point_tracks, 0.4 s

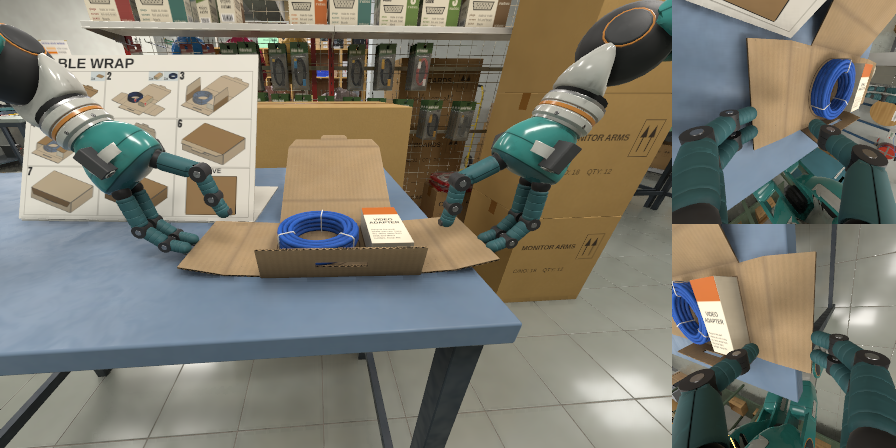R 185 6 356, -46 80 39, 89 40 23, 57, tips 0 -37 145, 12 37 147, -12 38 147. L -180 0 347, 63 68 37, 77 -58 -26, 57, tips 0 37 145, 12 -38 147, -12 -38 147. Base. Head -25 27. Camera 1066, 0 -89 -46
0: (536.2, 147.4, 0.309)
1: (447.3, 215.5, 0.347)
2: (490.7, 238.0, 0.365)
3: (0.000, -0.037, 0.145)
4: (0.012, 0.037, 0.147)
5: (-0.012, 0.038, 0.147)
10: (115.5, 153.3, 0.302)
11: (219.3, 205.9, 0.337)
12: (182.7, 239.2, 0.357)
13: (0.000, 0.037, 0.145)
14: (0.012, -0.038, 0.147)
15: (-0.012, -0.038, 0.147)
base: (0.000, 0.000, 0.000)
head: (-0.435, 0.473)

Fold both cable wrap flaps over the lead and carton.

0: (534.4, 132.5, 0.302)
1: (447.7, 205.7, 0.341)
2: (483.6, 225.1, 0.355)
4: (0.012, 0.032, 0.147)
5: (-0.012, 0.031, 0.147)
10: (109.9, 145.4, 0.298)
11: (215.4, 195.0, 0.329)
12: (189.9, 226.1, 0.348)
13: (0.000, 0.037, 0.146)
14: (0.012, -0.030, 0.146)
15: (-0.012, -0.030, 0.146)
